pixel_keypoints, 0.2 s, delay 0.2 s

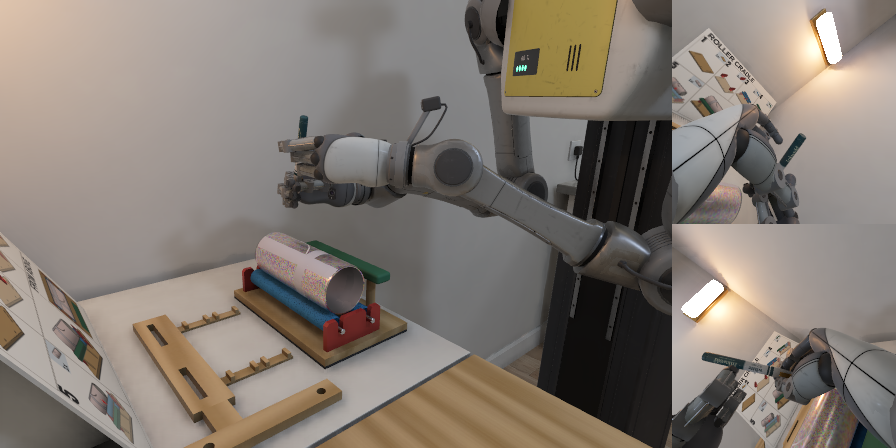R -65 -59 716, -29 23 -93, -96 -13 26, 0, tips 19 49 131, 25 58 135, 6 55 133, -11 53 131. L -50 -124 682, -62 -23 75, 78 -13 61, 33, tips 14 -17 124, 16 -85 126, 7 -47 80, -11 -44 71. Base. Camera 351, 1 -96 -28

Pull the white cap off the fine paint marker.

R483431500t500505498i498493497m500500500r500500500 L520391490487379498451379483t497512509i500489510m500500500r500500500 B500500500
